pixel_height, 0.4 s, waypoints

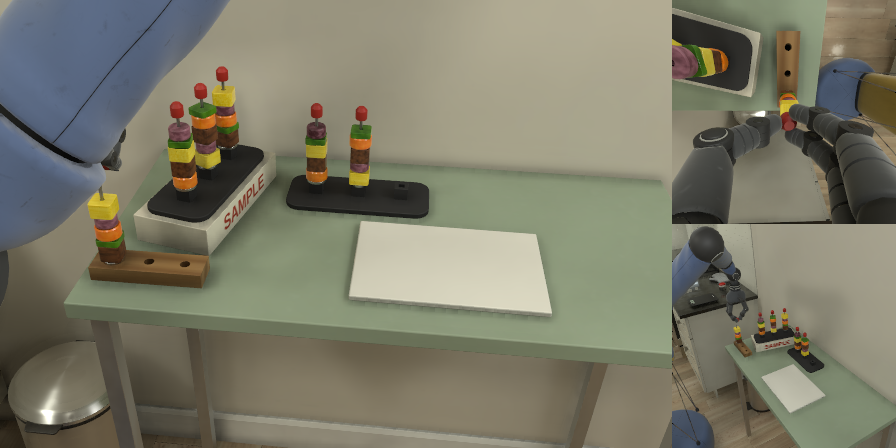R -310 473 884, -5 100 -3, -15 -3 -99, 5, tips 0 -14 175, 15 15 178, -15 12 177. Base. Camera 674, 1 56 83, 100 -1 0

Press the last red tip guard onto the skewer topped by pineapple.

R097161186499495501495t500504499i500495498m500499499 B500500500
